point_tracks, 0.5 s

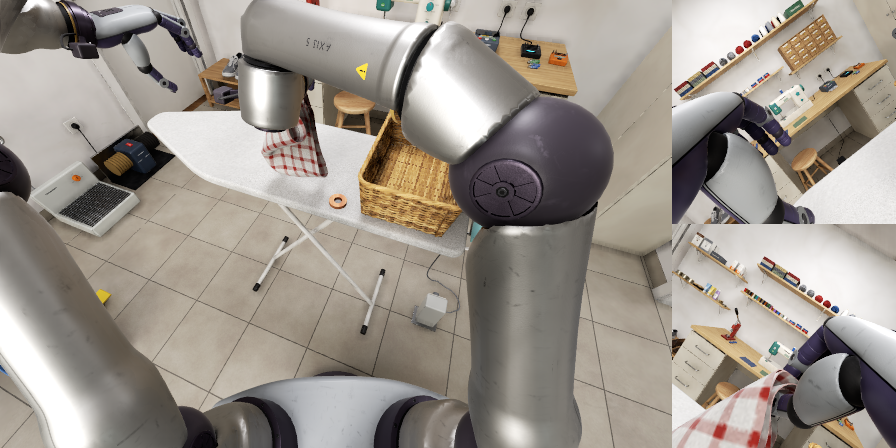R -80 -281 556, 2 -2 100, 10 -99 -2, 0, tips 18 42 138, 23 59 139, 5 57 140, -12 53 134. L -318 -323 565, 29 23 93, -47 88 -7, 70, tips 17 -8 137, 26 -94 138, 6 -95 138, -16 -95 134. Camera 1436, 0 -61 -79
0: (283.1, 47.0, 0.436)
1: (295.2, 89.1, 0.556)
2: (296.2, 79.1, 0.556)
3: (0.018, 0.042, 0.138)
4: (0.023, 0.059, 0.139)
5: (0.005, 0.057, 0.140)
6: (-0.012, 0.053, 0.134)
10: (121.6, 10.9, 0.454)
11: (169.1, 84.6, 0.562)
12: (191.6, 47.8, 0.568)
13: (0.017, -0.008, 0.137)
14: (0.026, -0.094, 0.138)
15: (0.006, -0.095, 0.138)
16: (-0.016, -0.095, 0.134)

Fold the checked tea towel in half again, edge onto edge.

0: (282.6, 16.1, 0.407)
1: (292.6, 69.3, 0.526)
2: (293.3, 59.0, 0.527)
3: (0.023, 0.087, 0.113)
4: (0.021, 0.032, 0.126)
5: (0.005, 0.039, 0.130)
10: (129.9, 2.7, 0.453)
11: (178.4, 76.3, 0.563)
12: (198.0, 37.9, 0.567)
14: (0.027, -0.095, 0.138)
15: (0.005, -0.095, 0.138)
